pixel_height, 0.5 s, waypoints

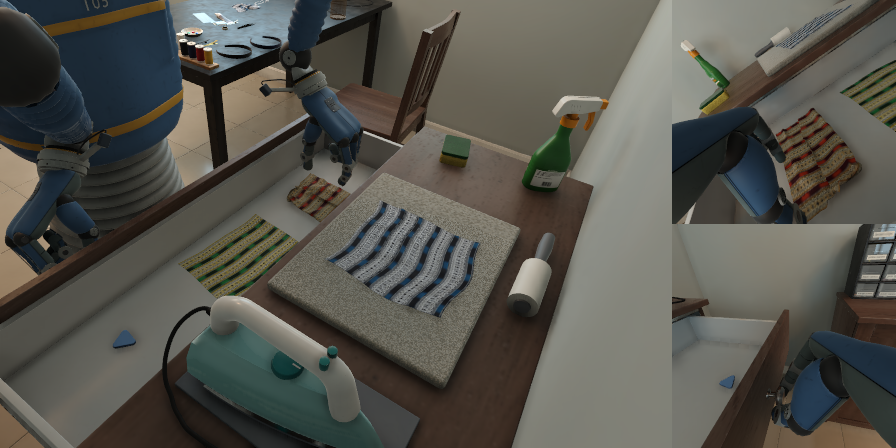R -455 693 587, 42 85 -32, -59 -1 -81, 7, tips 26 45 198, 33 84 199, 11 72 101, -19 69 90. L 38 684 1009, 2 100 -1, -83 2 56, 67, tips 26 0 198, 27 -116 200, 11 -70 120, -18 -65 107. Camera 730, 5 65 76, 100 -8 0

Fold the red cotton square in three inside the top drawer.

R079278041500499500493t503529492i503471486m500501499r500500499 L325169048500502500480t500478500i500502500m500500500r500500500
